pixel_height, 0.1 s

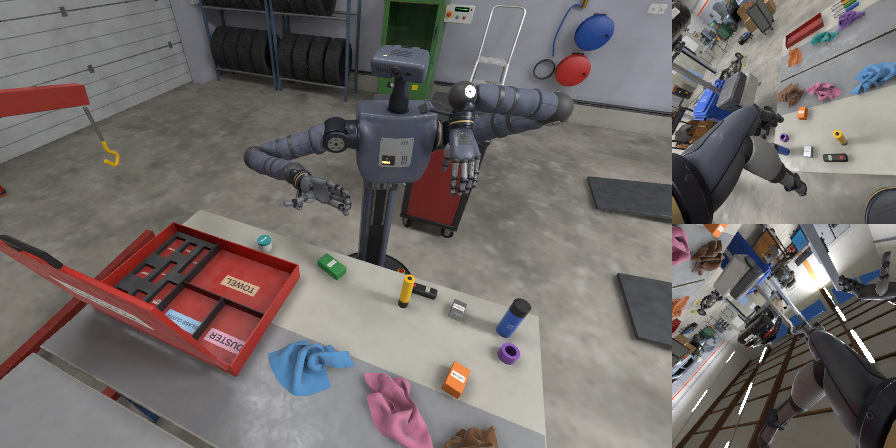R -51 541 652, -13 -20 -97, 99 4 -14, 96, tips 15 -36 106, 21 130 107, 4 130 108, -13 131 104, -31 124 85. L 325 500 744, 0 100 0, -2 0 100, 96, tips 15 12 123, 21 -106 124, 4 -106 125, -13 -107 122, -28 -104 102. Base. Camera 982, 1 67 74, 100 -1 0

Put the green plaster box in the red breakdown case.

R315233342553511459500t500500501i500500500m500500500r500499500l500502499 L449178482
